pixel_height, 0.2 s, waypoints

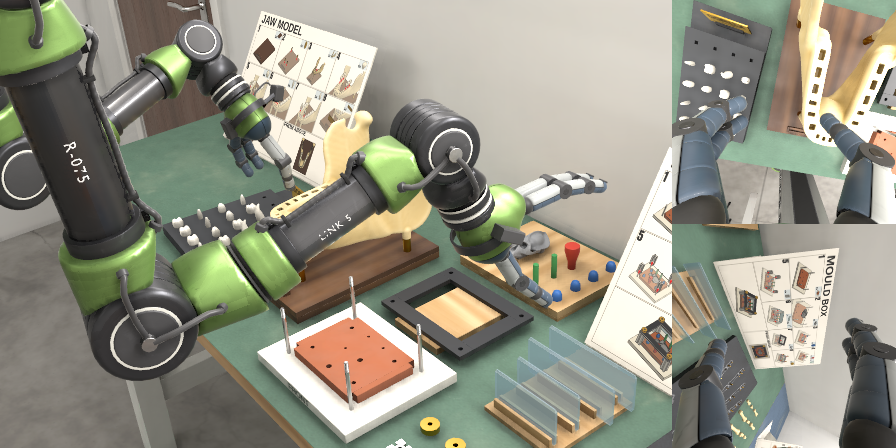R 216 548 883, 81 48 34, 41 -87 27, 126, tips 0 -75 146, 12 74 147, -12 74 147. L -172 633 1307, 19 97 17, 66 1 -75, 81, tips 0 50 146, 12 -48 147, -12 -48 146. Base. Camera 809, -5 49 87, 100 10 0

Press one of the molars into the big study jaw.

R564240261500499501500t500500500i500500500m500500500 L224191133485482515464t500480500i500519500m500519500 B500500500
